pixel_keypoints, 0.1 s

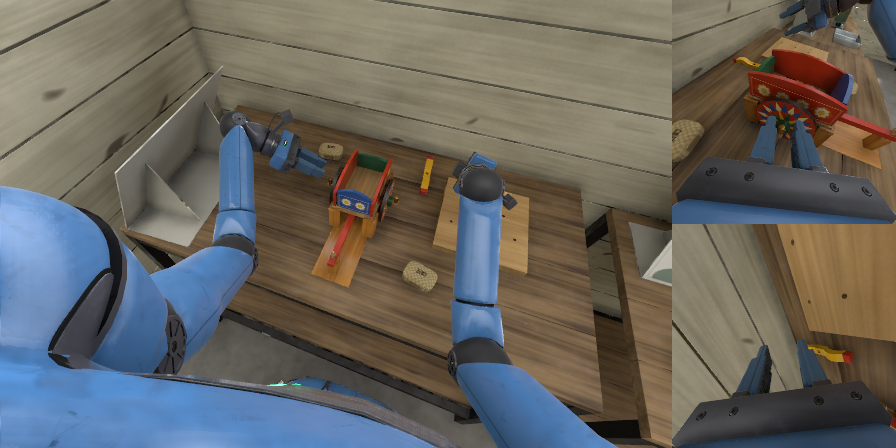R 344 -140 778, 30 -32 90, -36 84 41, 38. L -43 -147 792, 86 36 36, -11 82 -56, 24. Base. Head 21 55. Camera 691, 0 -57 -82

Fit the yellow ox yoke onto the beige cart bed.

R629430523628401521622433517 L440384500 B500500500
